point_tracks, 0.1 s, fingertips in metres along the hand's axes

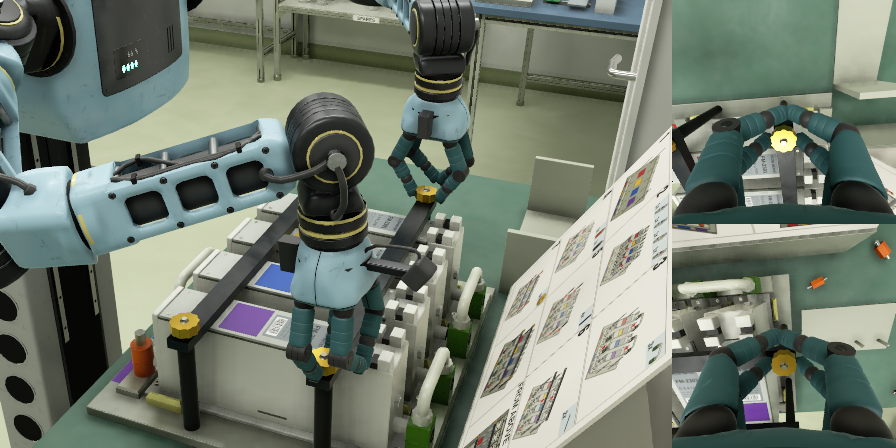R 5 129 758, 5 89 46, -41 44 -80, 0, tips 19 -8 126, 19 1 124, -19 19 130, -19 -19 130. L 129 -54 1091, 1 83 56, 90 23 -36, 0, tips 19 8 126, 19 -2 124, -19 -19 130, -19 19 130. Base. Camera 636, 3 -87 -49
0: (333.6, 248.5, 0.703)
1: (344.3, 353.9, 0.766)
2: (335.6, 366.1, 0.750)
3 thumb: (0.019, -0.008, 0.126)
4 index: (0.019, 0.001, 0.124)
5 middle: (-0.019, 0.019, 0.130)
6 ring: (-0.019, -0.019, 0.130)
10: (435.8, 101.7, 1.024)
11: (437.4, 184.5, 1.087)
12: (423.4, 181.3, 1.094)
13 thumb: (0.019, 0.008, 0.126)
14 index: (0.019, -0.002, 0.124)
15 middle: (-0.019, -0.019, 0.130)
16 ring: (-0.019, 0.019, 0.130)
base: (0.000, 0.000, 0.000)

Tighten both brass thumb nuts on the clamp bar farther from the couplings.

0: (332.9, 248.3, 0.701)
1: (344.8, 356.3, 0.761)
2: (330.6, 366.8, 0.748)
3 thumb: (0.019, 0.009, 0.117)
4 index: (0.019, -0.021, 0.107)
5 middle: (-0.019, -0.023, 0.102)
6 ring: (-0.019, 0.022, 0.103)
10: (436.7, 101.9, 1.023)
11: (439.8, 186.1, 1.083)
12: (427.6, 181.6, 1.094)
13 thumb: (0.019, -0.008, 0.117)
14 index: (0.019, 0.020, 0.107)
15 middle: (-0.019, 0.022, 0.103)
16 ring: (-0.019, -0.022, 0.103)
